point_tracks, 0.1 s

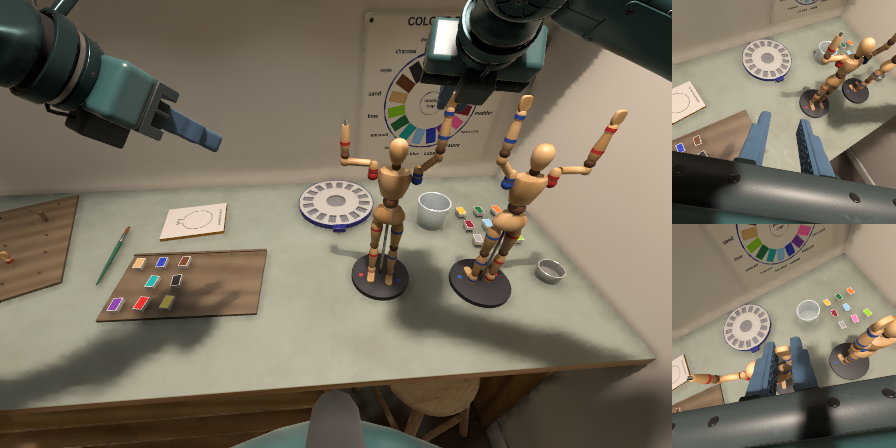R 162 -172 416, 10 7 99, 98 15 -11, 16. L -163 -105 357, 41 15 90, 82 38 -43, 30. Base. Head 0 41. Camera 548, 0 -75 -66
0: (487.2, 40.5, 0.297)
1: (438.9, 97.7, 0.418)
2: (465.1, 100.4, 0.414)
10: (79.3, 75.1, 0.248)
11: (211.4, 140.3, 0.346)
12: (185.1, 129.6, 0.367)
base: (0.000, 0.000, 0.000)
head: (-0.002, 0.720)

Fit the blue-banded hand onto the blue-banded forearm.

0: (485.9, 44.9, 0.300)
1: (443.8, 101.2, 0.420)
2: (458.6, 102.7, 0.418)
10: (79.4, 75.4, 0.248)
11: (211.5, 140.5, 0.346)
12: (185.2, 129.8, 0.367)
